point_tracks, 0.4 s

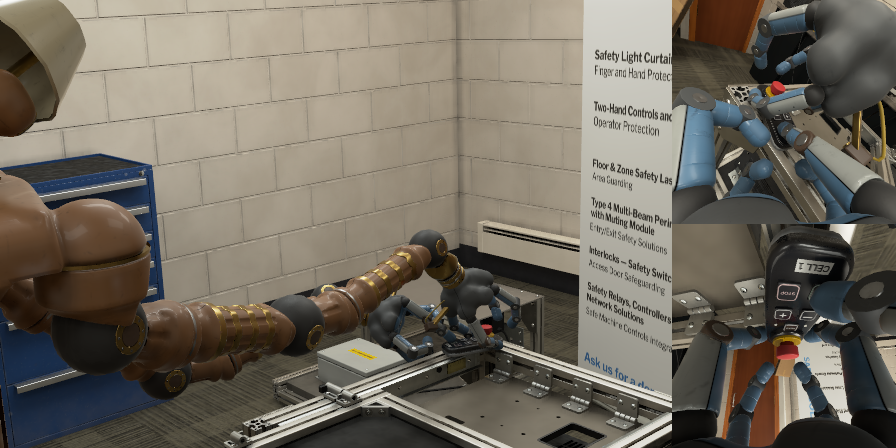R 358 231 2077, 59 63 50, 13 -68 72, 59, tips 0 -44 179, 47 3 179, 0 35 175, -35 0 175. L 247 252 2061, 94 27 -21, 14 -87 -48, 15, tips 0 1 179, 35 0 132, 0 -34 132, -34 0 132. Camera 1553, -5 -97 -23
0: (467.6, 294.5, 2.017)
1: (495.7, 340.4, 2.048)
2: (495.8, 313.2, 2.105)
3: (0.000, -0.044, 0.179)
4: (0.047, 0.003, 0.179)
5: (0.000, 0.035, 0.175)
6: (-0.035, 0.000, 0.175)
10: (394.9, 321.2, 2.086)
11: (448.3, 330.4, 2.053)
12: (445.2, 343.2, 2.069)
13: (0.000, 0.001, 0.179)
14: (0.035, 0.000, 0.132)
15: (0.000, -0.034, 0.132)
16: (-0.034, 0.000, 0.132)

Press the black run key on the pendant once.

0: (467.7, 294.3, 2.017)
1: (495.6, 337.6, 2.053)
2: (495.8, 315.5, 2.100)
3: (0.000, -0.036, 0.176)
4: (0.034, -0.005, 0.175)
5: (0.000, 0.034, 0.175)
6: (-0.034, 0.000, 0.175)
10: (387.9, 314.2, 2.085)
11: (441.1, 323.6, 2.052)
12: (438.2, 335.9, 2.068)
13: (0.000, -0.001, 0.178)
14: (0.034, 0.000, 0.132)
15: (0.000, -0.034, 0.133)
